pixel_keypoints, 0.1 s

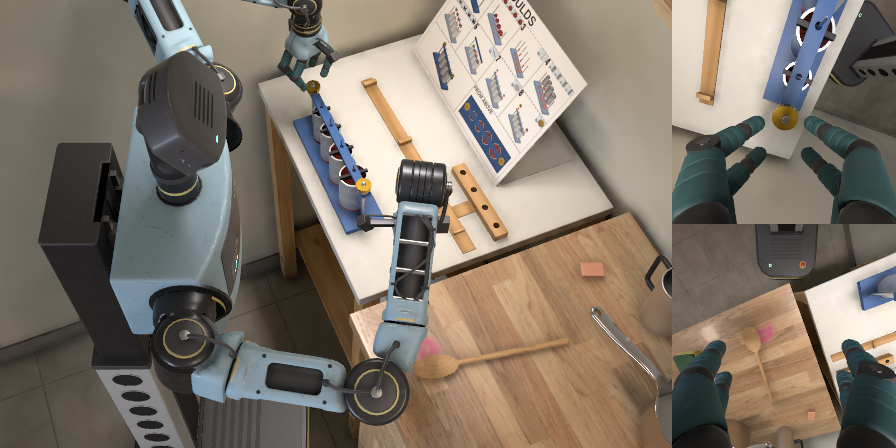R 123 58 1475, -1 53 85, -1 -85 53, 112, tips 19 -66 131, 19 66 131, -19 66 131, -19 -66 131. L -58 -312 1834, 0 53 85, -75 56 -35, 38, tips 19 28 131, 19 -27 131, -19 -27 131, -19 26 131. Base. Camera 1550, 0 -53 -85

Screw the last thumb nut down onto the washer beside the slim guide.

R578493500574603500570501500 L467217496465292495472265498t500500500i500500500m500500500r500500500 B500500500
